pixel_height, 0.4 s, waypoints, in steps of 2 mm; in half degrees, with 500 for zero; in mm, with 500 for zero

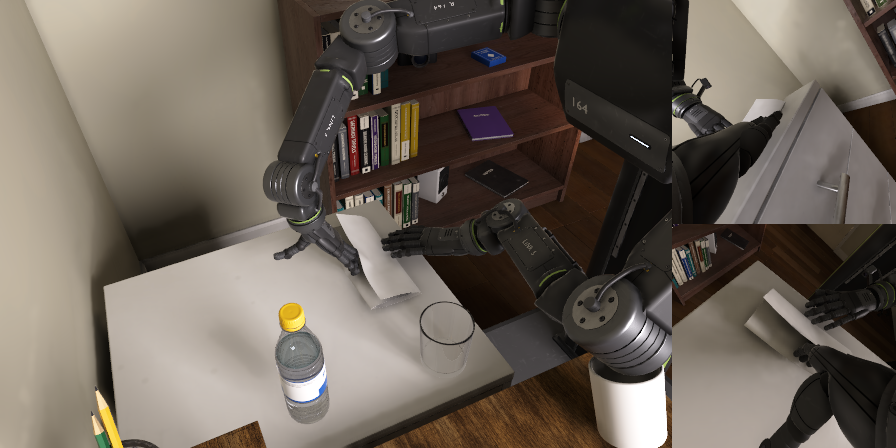R -90 691 689, -40 91 -9, 89 41 20, 81, tips 13 -32 89, 18 110 89, 4 111 90, -11 111 87, -26 105 69. L 123 743 735, -28 95 10, 90 30 -32, 25, tips 47 -87 62, 22 -121 81, 4 -129 86, -15 -122 82, -34 -103 71. Camera 1419, -5 65 76, 100 7 0

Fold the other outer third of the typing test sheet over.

R312265362500500502500t500500500i500500500m500500502r500500501l501500501 L410244334500500500499t500500500i500500500m500501500r500500500l500500500
